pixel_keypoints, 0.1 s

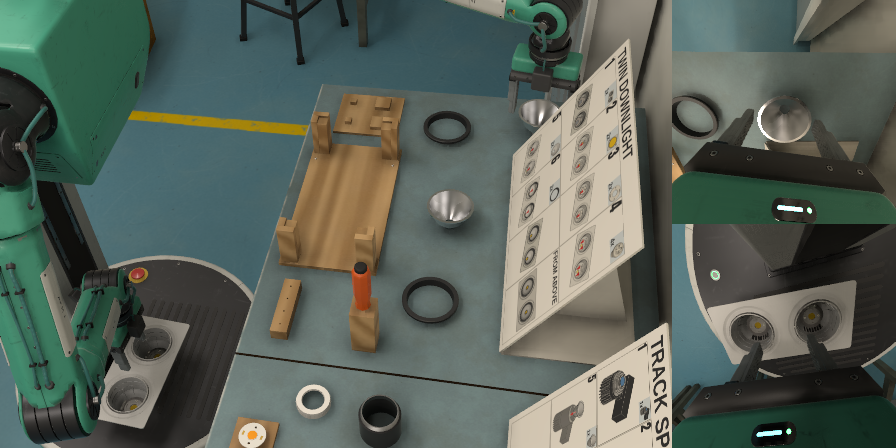R -421 260 1762, 6 67 74, 25 -73 64, 66. L 364 -203 1524, 6 67 74, 93 23 -28, 87. Base. Camera 1868, -6 -67 -74

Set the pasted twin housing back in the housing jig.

R283637502 L710247500 B500500500
